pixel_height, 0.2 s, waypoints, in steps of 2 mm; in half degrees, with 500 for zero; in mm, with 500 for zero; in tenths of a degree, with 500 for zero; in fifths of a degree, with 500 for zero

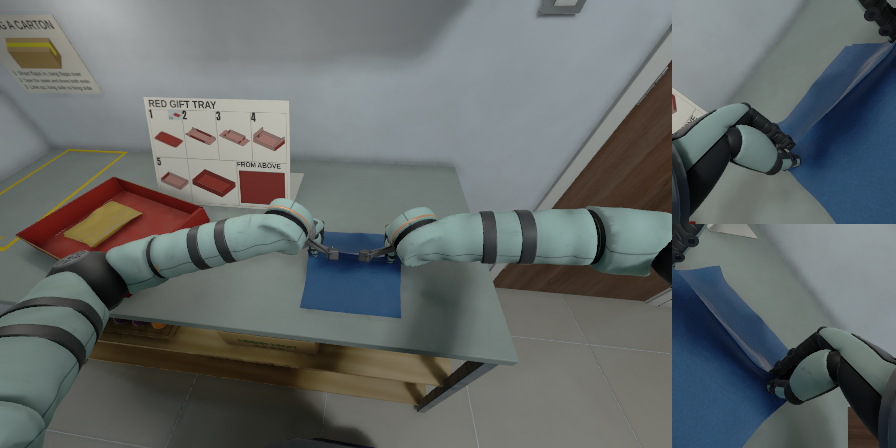R 109 472 344, 0 100 0, 7 0 100, 0, tips 12 27 104, 18 38 104, 3 41 105. L -56 473 362, 0 100 -1, -20 -1 -98, 0, tips 12 -30 105, 18 -42 105, 2 -42 105. Base. Head 8 36. Camera 1313, -2 73 68, 100 3 0

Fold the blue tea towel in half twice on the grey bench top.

R389252425t502519493i497488494m501493496 L315247424t503477491i498516492m502507496 B500500500
